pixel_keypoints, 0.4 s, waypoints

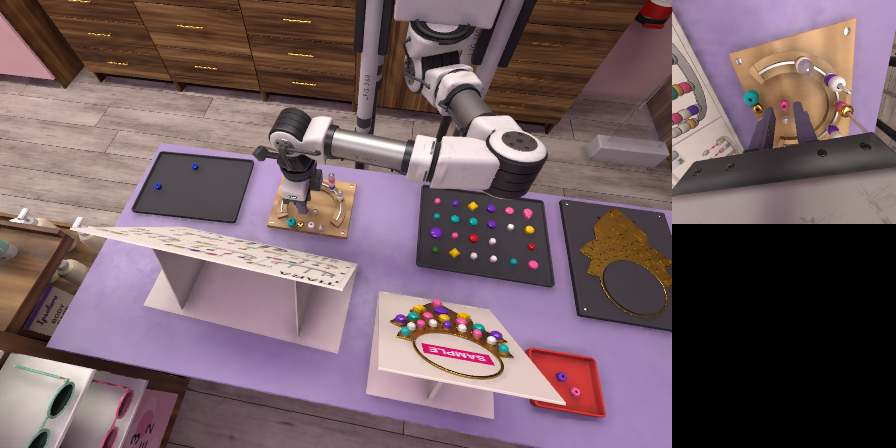R -73 -48 794, 2 49 87, 18 -86 48, 26. Base. Camera 714, -1 -49 -87

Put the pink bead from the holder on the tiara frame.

R464425522466485520471461519
